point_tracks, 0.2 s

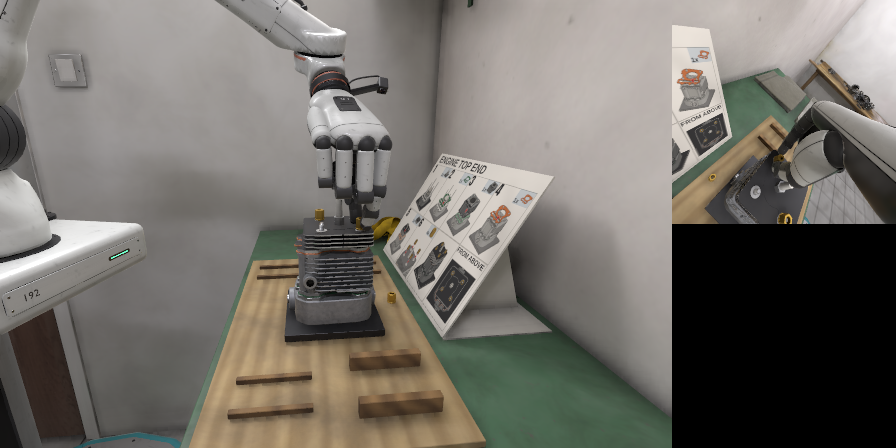R 40 -15 552, 1 96 27, 33 25 -91, 5, tips 21 47 177, 22 84 179, 9 62 105, -14 57 93, -30 55 84. Base. Camera 1144, -1 -96 -28
0: (361.1, 134.6, 0.519)
1: (357.4, 211.6, 0.563)
2: (363.6, 215.3, 0.540)
3: (0.021, 0.047, 0.177)
4: (0.022, 0.084, 0.179)
5: (0.009, 0.062, 0.105)
6: (-0.014, 0.057, 0.093)
7: (-0.030, 0.055, 0.084)
base: (0.000, 0.000, 0.000)

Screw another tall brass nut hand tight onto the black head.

0: (361.3, 134.6, 0.518)
1: (358.3, 211.8, 0.561)
2: (363.2, 215.2, 0.541)
3: (0.021, 0.049, 0.177)
4: (0.023, 0.082, 0.178)
7: (-0.030, 0.056, 0.084)
